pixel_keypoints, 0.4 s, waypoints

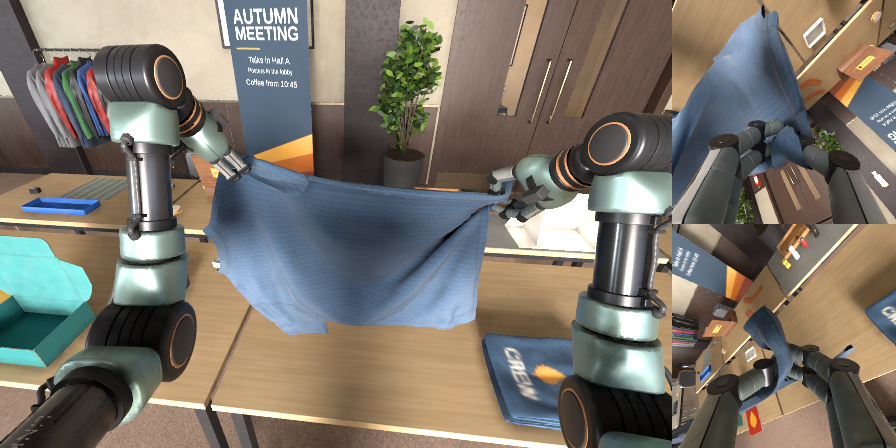R 297 -44 579, -16 19 97, 68 73 -3, 0, tips 0 -6 143, 12 8 144, -12 8 144. L -189 -112 592, 16 25 95, -57 -76 30, 0, tips 0 5 142, 12 -8 145, -12 -7 145. Base. Head 6 32. Camera 1700, 0 -85 -52

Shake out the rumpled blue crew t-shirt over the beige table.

R710431511654457508661469508t500519489i500485493m500485492 L365360511398404508403416508t500483490i500516492m500516493
